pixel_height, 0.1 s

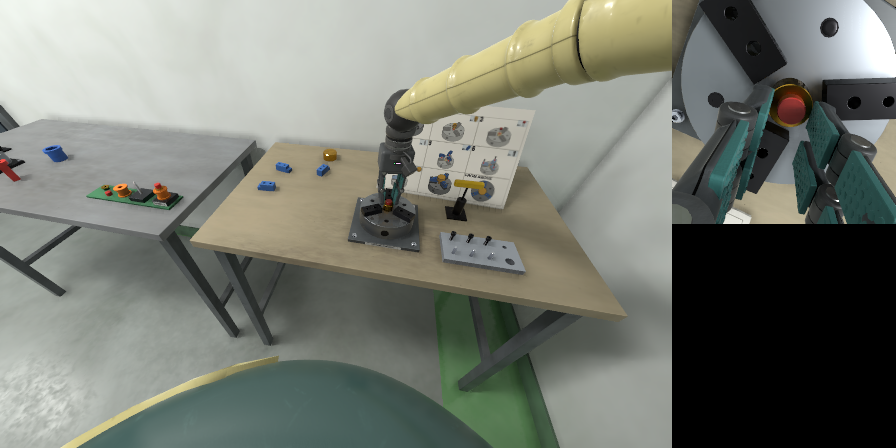R 151 424 564, 0 100 0, -100 0 1, 26. Base. Head 44 44. Camera 522, 0 69 72, 100 0 0

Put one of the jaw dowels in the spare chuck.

R389192106
